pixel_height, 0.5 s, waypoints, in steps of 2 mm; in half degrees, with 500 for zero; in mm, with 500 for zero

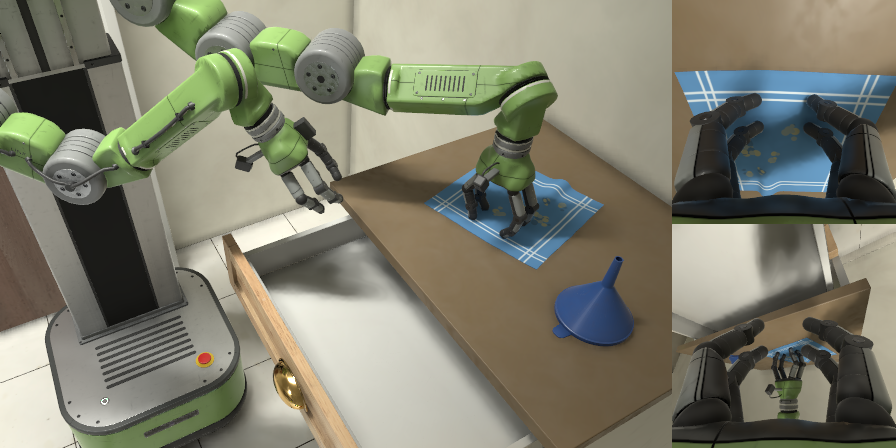R -14 630 775, 57 82 2, -3 0 100, 42, tips 18 -29 146, 18 29 147, -18 29 147, -18 -28 147. L 285 704 791, 1 100 0, -70 0 72, 50, tips 18 33 147, 18 -33 146, -18 -33 146, -18 33 146. Camera 1544, 0 67 74, 100 0 0

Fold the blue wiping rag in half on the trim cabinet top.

R326189457500500500499t500500500i500500500m500500500r500500500 L470217418500501501501t500500500i500500500m500500500r500501501
